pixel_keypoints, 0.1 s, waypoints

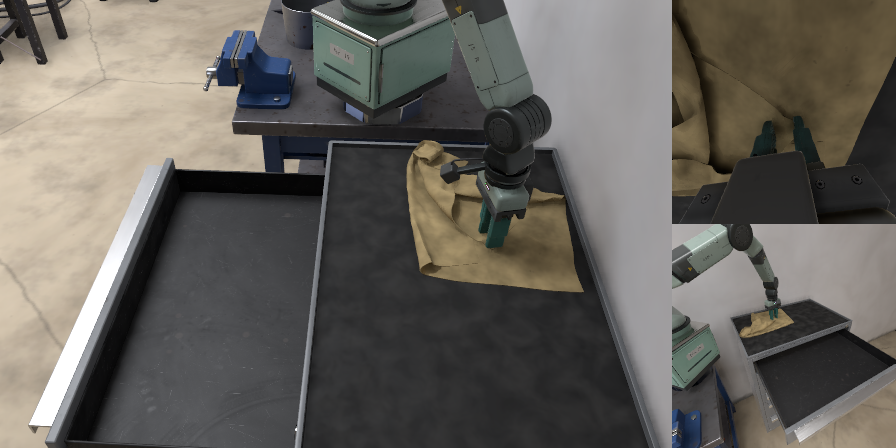R 265 16 1044, 0 73 69, 16 68 -72, 26. Camera 850, 0 -73 -68

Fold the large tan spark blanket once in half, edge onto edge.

R666430499649497501659528497
